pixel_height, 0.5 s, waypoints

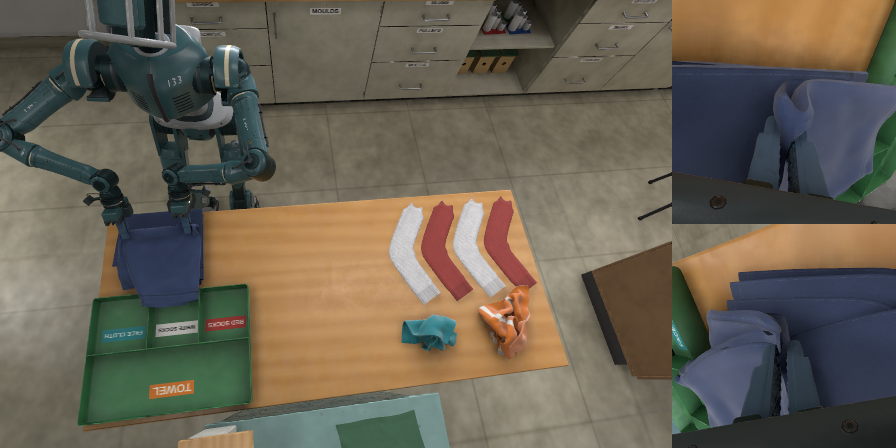R -629 1254 459, 7 83 -55, -10 55 83, 7. L -423 1254 485, 7 80 -60, 10 -61 -79, 8. Base. Camera 1323, 7 92 38, 100 -8 0

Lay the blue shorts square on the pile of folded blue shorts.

R126224063493500500498 L188219062491500499496 B500500500
